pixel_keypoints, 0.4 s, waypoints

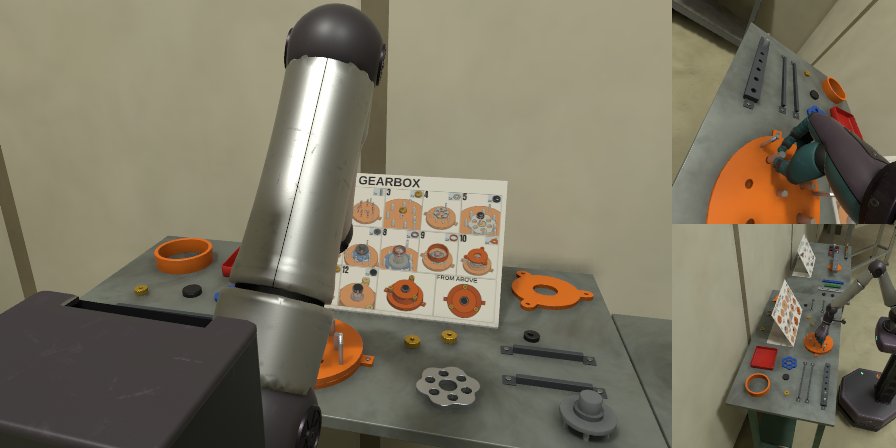R -109 186 954, 2 93 36, -83 -19 53, 1, tips 15 35 124, 16 56 125, 6 45 63, -10 42 56, -22 42 51. Base. Camera 586, -1 -93 -36

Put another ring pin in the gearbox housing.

R436571505443661506437657503t501511497i501490497m500500500r500500501l501499501
